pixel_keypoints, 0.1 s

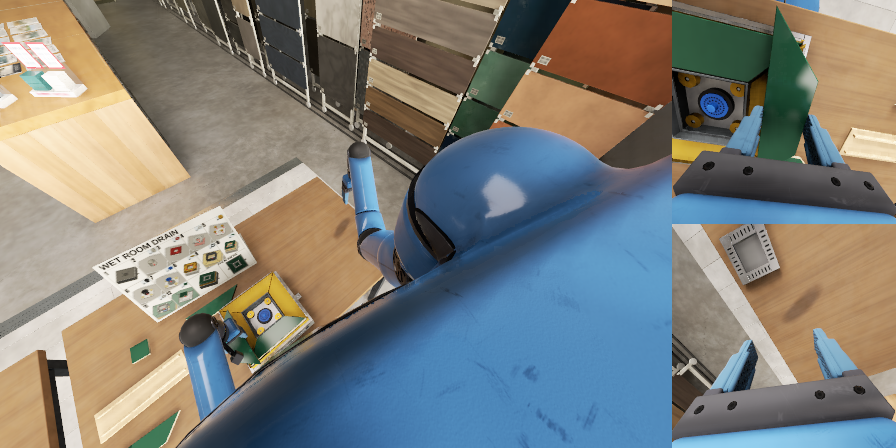R 76 -113 934, 0 55 84, -90 36 -23, 74. L -326 375 717, -1 55 83, -74 56 -38, 54. Base. Camera 942, 0 -54 -84

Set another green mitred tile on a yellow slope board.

R519427500 L399641536403662536421641528
